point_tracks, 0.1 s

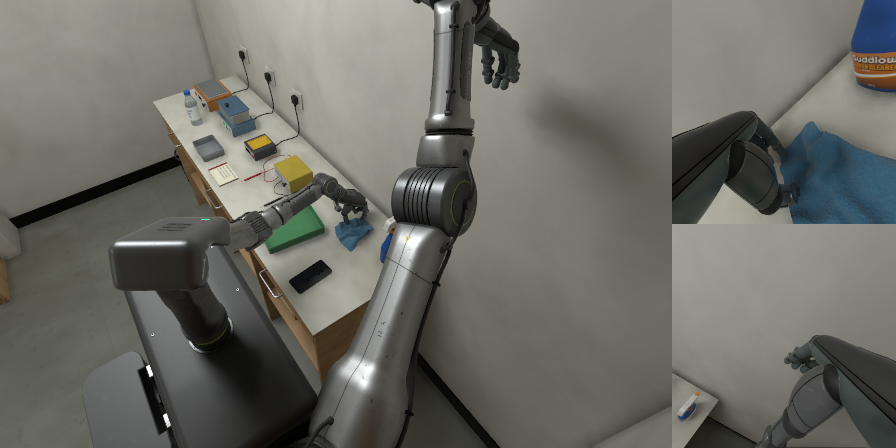R 270 -276 788, 3 67 74, 83 -43 36, 114, tips 18 -13 147, 25 124 148, 5 125 149, -15 125 145, -33 123 122. L 79 -20 1587, 3 67 74, -93 29 -22, 27, tips 18 -25 148, 18 -87 149, 8 -52 88, -12 -48 79, -25 -46 71. Camera 2038, -3 -67 -74
0: (483.0, 25.6, 0.699)
1: (444.0, 97.9, 0.764)
2: (490.7, 77.5, 0.812)
3: (0.018, -0.013, 0.147)
4: (0.025, 0.124, 0.148)
5: (0.005, 0.125, 0.149)
6: (-0.015, 0.125, 0.145)
7: (-0.033, 0.123, 0.122)
10: (354.4, 197.1, 1.498)
11: (349.1, 219.8, 1.582)
12: (359.5, 216.5, 1.592)
13: (0.018, -0.025, 0.148)
14: (0.018, -0.087, 0.149)
15: (0.008, -0.052, 0.088)
16: (-0.012, -0.048, 0.079)
17: (-0.025, -0.046, 0.071)

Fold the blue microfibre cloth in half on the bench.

0: (483.0, 25.6, 0.699)
1: (444.1, 97.9, 0.764)
2: (490.7, 77.5, 0.812)
10: (352.5, 192.8, 1.517)
11: (347.5, 215.7, 1.600)
12: (357.5, 212.1, 1.612)
13: (0.017, -0.025, 0.147)
15: (0.007, -0.052, 0.088)
16: (-0.012, -0.048, 0.078)
